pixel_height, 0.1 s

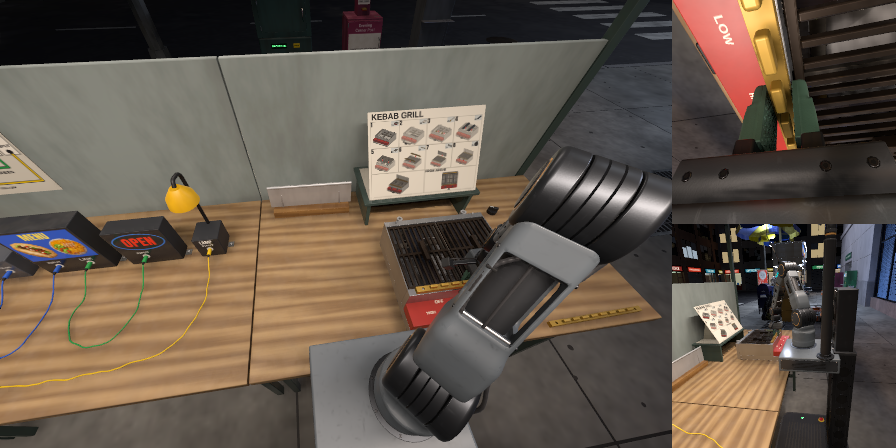R 387 652 330, 0 100 0, -14 0 99, 18. Base. Head -8 50. Camera 802, 0 77 64, 100 0 0

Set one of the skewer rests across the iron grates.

R471281151500500500523 B500500500
